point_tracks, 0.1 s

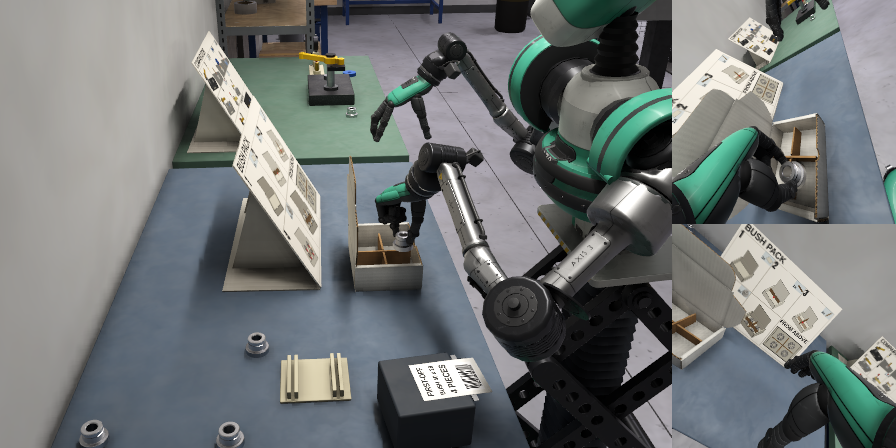R 152 -203 1523, 1 89 46, -100 4 -5, 96, tips 15 -12 123, 21 106 124, 4 106 125, -13 107 122, -28 104 102. L 131 20 1293, 0 89 47, 58 38 -72, 13, tips 15 -28 124, 15 -66 125, 6 -44 63, -10 -43 56, -22 -41 51. Base. Camera 717, -1 -89 -47
0: (403.3, 82.8, 1.468)
1: (426.2, 133.6, 1.527)
2: (376.0, 135.0, 1.520)
3: (0.015, -0.012, 0.123)
4: (0.021, 0.106, 0.124)
5: (0.004, 0.106, 0.125)
6: (-0.013, 0.107, 0.122)
7: (-0.028, 0.104, 0.102)
10: (405.0, 176.7, 1.237)
11: (407.8, 236.5, 1.282)
12: (396.8, 230.1, 1.305)
13: (0.015, -0.028, 0.124)
14: (0.015, -0.066, 0.125)
15: (0.006, -0.044, 0.063)
16: (-0.010, -0.043, 0.056)
17: (-0.022, -0.041, 0.051)
base: (0.000, 0.000, 0.000)

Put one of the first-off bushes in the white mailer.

0: (403.3, 82.8, 1.468)
1: (426.2, 133.6, 1.527)
2: (376.0, 135.1, 1.520)
10: (404.2, 181.6, 1.243)
11: (405.0, 239.7, 1.292)
12: (398.1, 235.8, 1.306)
13: (0.016, -0.045, 0.119)
14: (0.018, -0.050, 0.121)
17: (-0.021, -0.041, 0.051)
